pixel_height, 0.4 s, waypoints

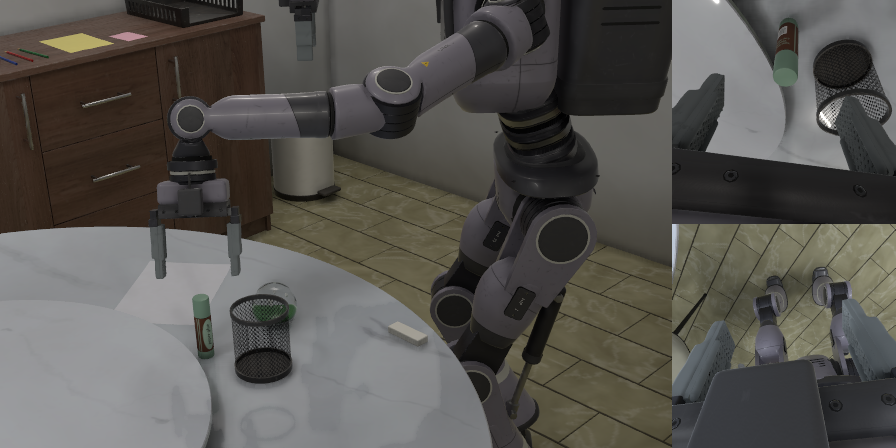R -70 454 1825, 0 100 0, 3 0 100, 94. L -216 623 1257, 1 95 -31, 100 0 1, 94. Camera 762, -1 41 91, 100 4 0

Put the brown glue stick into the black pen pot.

R306046307 L198290107500501500460
